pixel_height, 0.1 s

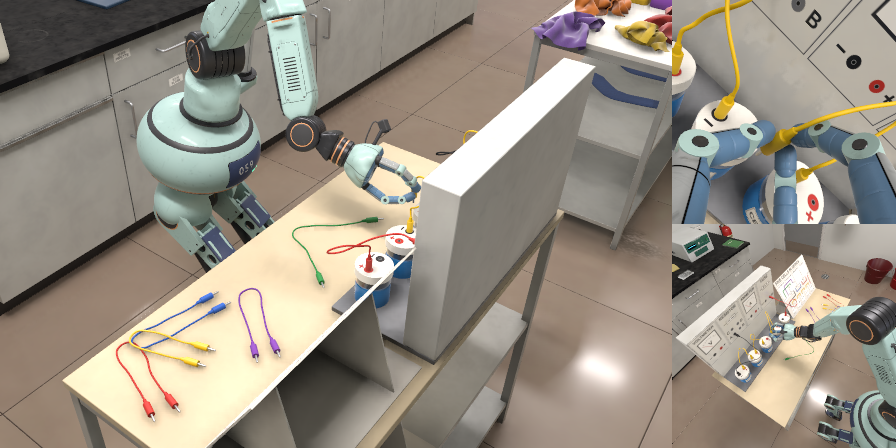R 177 819 1179, 88 31 -35, -33 -14 -94, 11, tips 0 -16 145, 11 8 145, -9 7 144. Base. Camera 984, 1 61 79, 100 -2 0

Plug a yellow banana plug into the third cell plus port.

R421191160494498496489t500506497i495496497m504497498 B500500500
